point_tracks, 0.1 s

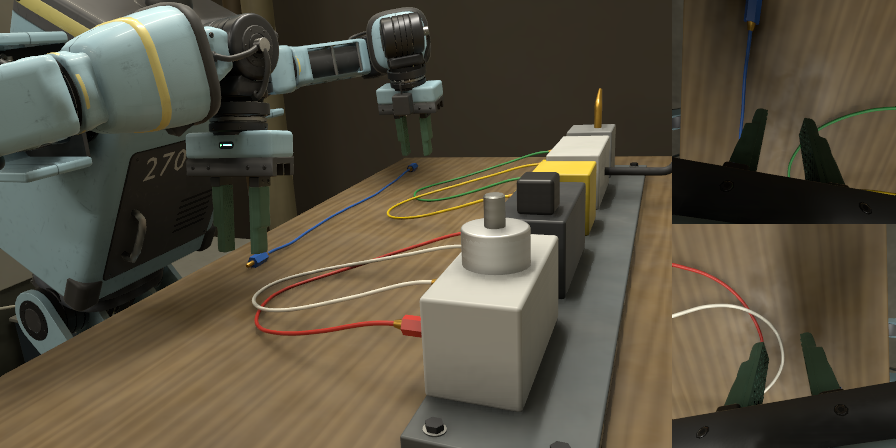R -104 20 698, 2 99 11, -90 -3 43, 32. L 151 -142 1176, 18 90 41, 87 5 -49, 32. Base. Camera 263, -9 -96 -27
0: (237.7, 131.9, 0.684)
1: (261.6, 241.6, 0.687)
2: (222.1, 239.6, 0.709)
10: (407.4, 84.2, 1.127)
11: (428.7, 147.2, 1.163)
12: (402.7, 147.3, 1.189)
base: (0.000, 0.000, 0.000)

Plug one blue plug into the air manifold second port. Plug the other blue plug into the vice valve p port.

0: (237.9, 131.8, 0.684)
1: (261.8, 241.6, 0.687)
2: (222.2, 239.5, 0.709)
10: (407.4, 84.2, 1.127)
11: (428.8, 147.2, 1.163)
12: (402.8, 147.3, 1.189)
base: (-0.003, 0.005, 0.000)
